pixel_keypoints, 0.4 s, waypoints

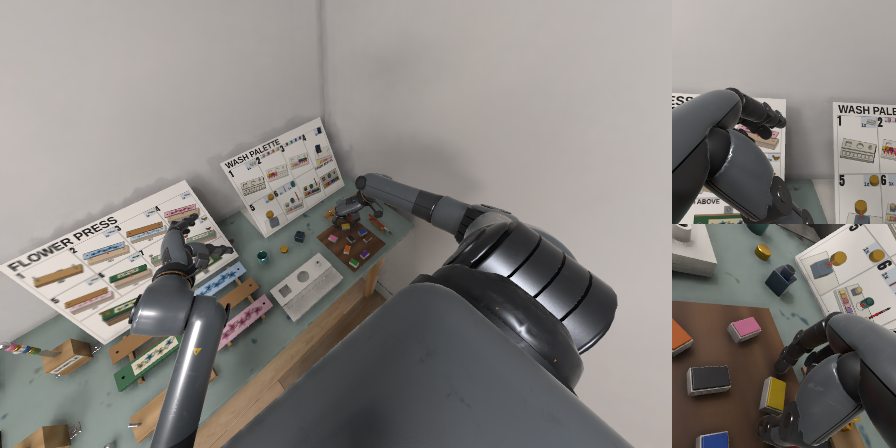R 36 1 897, -1 60 80, -100 -5 3, 27, tips 17 16 124, 26 77 125, 6 43 74, -13 40 67. L -305 28 560, 24 -18 95, 79 60 -8, 96, tips 17 13 122, 29 -106 123, 6 -107 125, -18 -107 121. Base. Camera 1535, 0 -61 -79

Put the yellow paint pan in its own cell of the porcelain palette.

R510467500512499500503498500t500508500i499490500m500500500r500500500 L326537500 B500500500
